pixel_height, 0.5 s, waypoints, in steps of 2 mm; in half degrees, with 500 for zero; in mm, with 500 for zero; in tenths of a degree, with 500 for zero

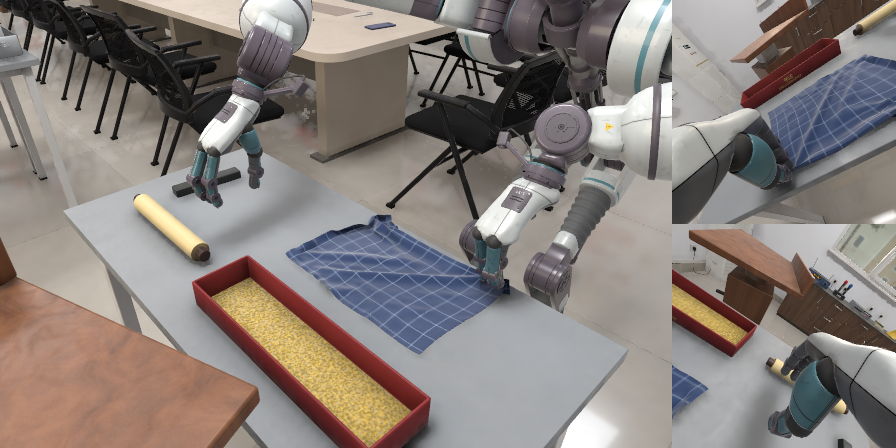R -201 477 862, 1 100 1, -74 1 -67, 68, tips 21 14 153, 30 102 155, 6 102 155. L 253 555 691, 0 100 0, 71 0 70, 0, tips 19 -49 154, 29 -63 155, 5 -60 154. Base. Camera 1363, -1 55 84, 100 2 0

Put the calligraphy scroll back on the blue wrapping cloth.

R165197432500503501501t500500500i500500500m500500500 L490273404t506468487i499521490m501508496 B500500500
